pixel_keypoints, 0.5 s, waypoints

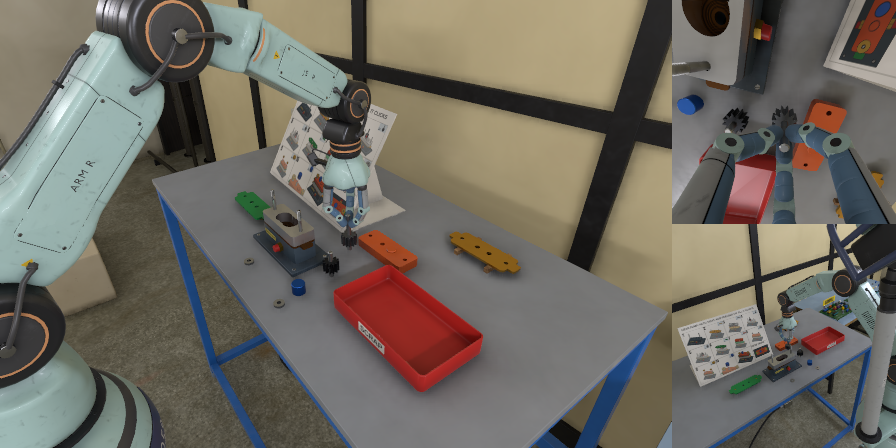R 25 -9 895, 5 84 54, 94 -22 26, 4, tips 0 -10 146, 9 5 146, -8 5 146. Base. Camera 568, -4 -84 -53

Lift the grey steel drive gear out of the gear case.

R510427511509505511516502509t500512493i484491490m516491489 B500500500
